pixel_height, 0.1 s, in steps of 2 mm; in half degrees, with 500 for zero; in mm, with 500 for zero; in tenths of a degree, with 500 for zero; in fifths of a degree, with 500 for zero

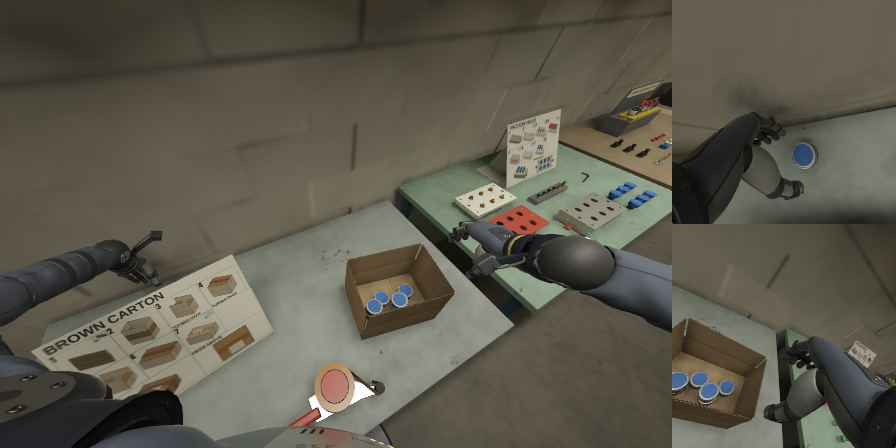R 293 437 308, -2 98 18, -11 -18 98, 76, tips 15 1 125, 21 92 125, 4 92 126, -13 93 122, -27 91 109. L -603 693 385, 21 96 -16, 75 -26 -60, 75, tips 15 -2 124, 21 -92 125, 4 -92 125, -13 -92 122, -27 -92 108. Base. Head 9 47. Camera 1572, 0 73 68, 100 0 0

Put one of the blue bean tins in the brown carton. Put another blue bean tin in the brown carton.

R461254568500500500501t500500500i500500500m500500500r500499500l499503499 L162283426500499501501t500500500i500500500m500500500r500500500l500498499
